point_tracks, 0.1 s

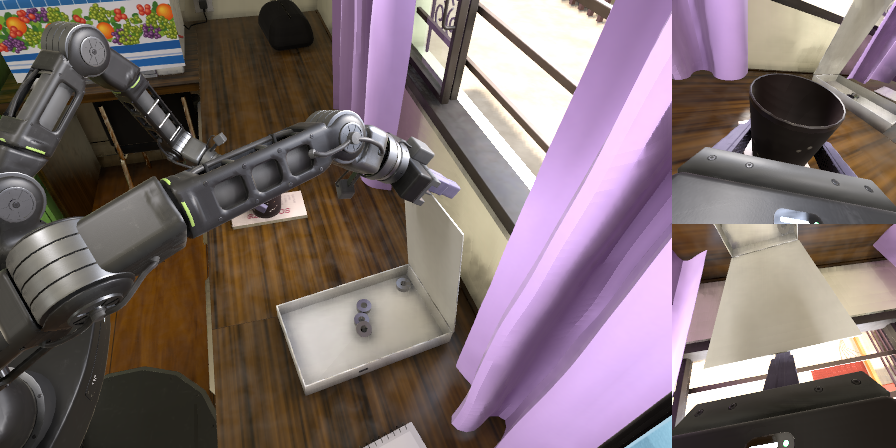R 191 -60 749, 74 21 64, -36 -67 64, 0. L -177 -76 1178, 87 48 13, -28 69 -67, 87. Camera 1623, 1 -69 -72
0: (402.4, 167.0, 0.673)
1: (451.5, 191.4, 0.743)
2: (445.2, 184.0, 0.756)
10: (227.4, 171.8, 1.162)
11: (260.2, 207.7, 1.142)
12: (275.7, 181.4, 1.214)

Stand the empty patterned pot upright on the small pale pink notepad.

0: (385.9, 174.2, 0.669)
1: (436.1, 199.3, 0.740)
2: (429.8, 191.3, 0.754)
10: (227.5, 171.9, 1.163)
11: (258.5, 210.5, 1.135)
12: (277.1, 179.2, 1.221)
